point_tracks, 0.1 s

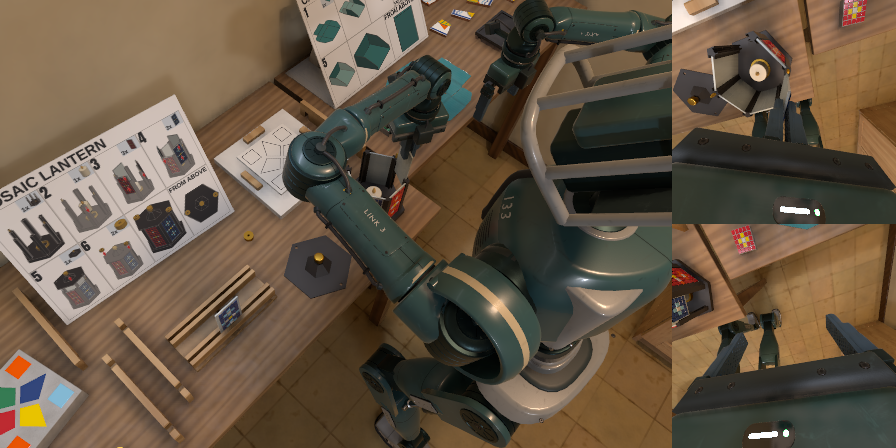R 350 -267 1123, -6 51 86, 74 -56 38, 110. L 152 -152 1088, -6 51 86, 95 -23 20, 5. Base. Camera 1039, 6 -51 -86
0: (515.3, 57.4, 1.020)
1: (476.6, 114.7, 1.098)
2: (513.5, 87.0, 1.148)
10: (418.4, 111.4, 0.985)
11: (412.5, 149.7, 1.090)
12: (401.7, 152.1, 1.085)
base: (0.000, 0.000, 0.000)

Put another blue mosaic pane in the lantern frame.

0: (515.3, 57.4, 1.020)
1: (476.6, 114.8, 1.098)
2: (513.5, 87.1, 1.148)
10: (417.9, 113.2, 0.989)
11: (411.0, 151.4, 1.094)
12: (402.3, 153.3, 1.090)
